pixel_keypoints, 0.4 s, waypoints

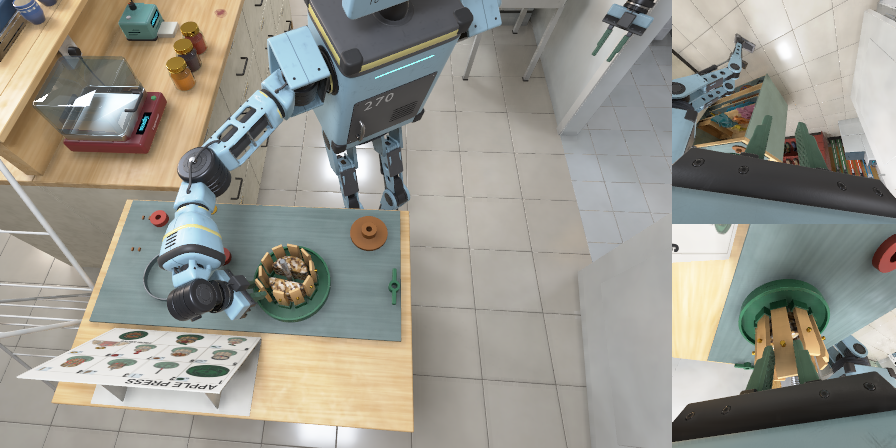R -197 165 933, 43 7 90, -66 -66 36, 27. L 802 -509 1124, -27 73 62, 75 57 -35, 34. Base. Camera 1051, -4 -45 -89

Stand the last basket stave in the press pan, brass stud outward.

R391600510427598513422589503 L795181500 B500500500
